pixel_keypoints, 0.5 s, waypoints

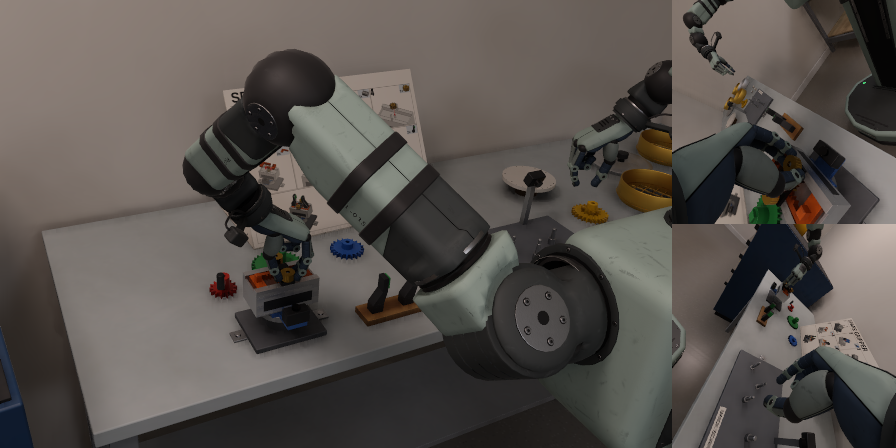R 433 -75 1173, -5 86 51, -100 -3 -6, 10, tips 12 23 104, 12 56 105, 5 37 62, -8 34 55. L -72 73 1017, -6 86 51, -93 14 -34, 13, tips 15 -25 104, 21 -51 105, 4 -51 105, -9 -34 53. Base. Camera 1520, 6 -86 -51

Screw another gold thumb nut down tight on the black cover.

R764337500756434500739434500t500500500i500500500m500500500r500500500 L454467500446570505459571495t499476491i497514495m500510495r500499497 B500500500
